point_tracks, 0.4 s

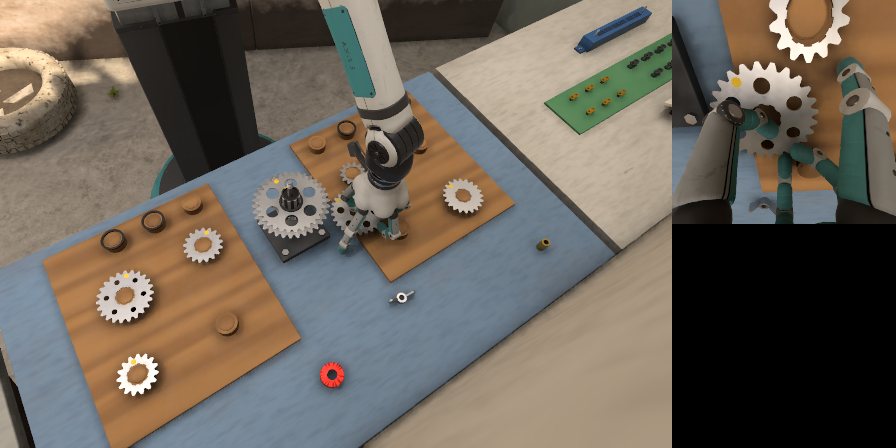R 76 -11 868, -5 47 88, 91 39 -16, 27, tips 0 -23 133, 92 -30 144, 9 13 128, -14 22 133, -90 -29 145. Base. Camera 770, 5 -47 -88
0: (380.8, 185.2, 0.762)
1: (361.7, 213.1, 0.872)
2: (383.1, 221.9, 0.864)
3: (0.000, -0.023, 0.133)
4: (0.092, -0.030, 0.144)
5: (0.009, 0.013, 0.128)
6: (-0.014, 0.022, 0.133)
7: (-0.090, -0.029, 0.145)
base: (0.000, 0.000, 0.000)

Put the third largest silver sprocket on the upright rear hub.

0: (382.3, 178.6, 0.745)
1: (365.9, 209.3, 0.853)
2: (380.9, 215.5, 0.848)
3: (0.000, -0.015, 0.126)
4: (0.089, -0.029, 0.145)
6: (-0.008, 0.011, 0.126)
7: (-0.089, -0.029, 0.145)
